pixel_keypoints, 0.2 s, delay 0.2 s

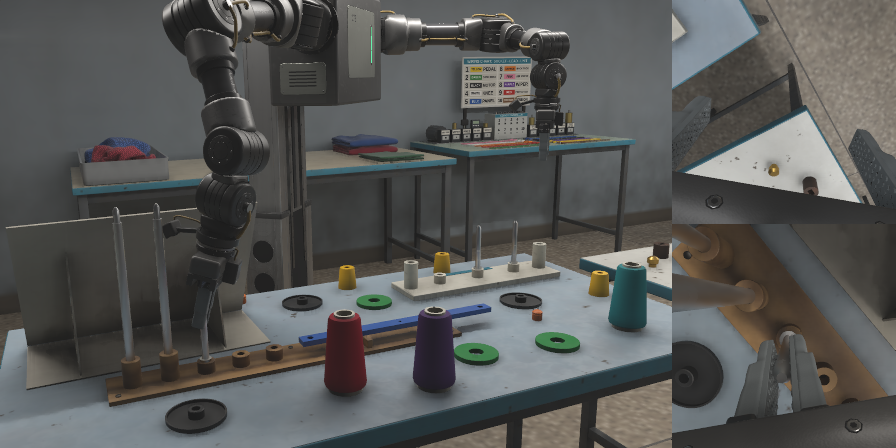R -224 157 1059, -24 94 23, 8 -22 97, 11. L 575 -195 1764, 2 97 22, 35 -21 91, 110. Camera 485, -2 -98 -22

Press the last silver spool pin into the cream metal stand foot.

R378528496362631501366625492 L708328500707390500704398500
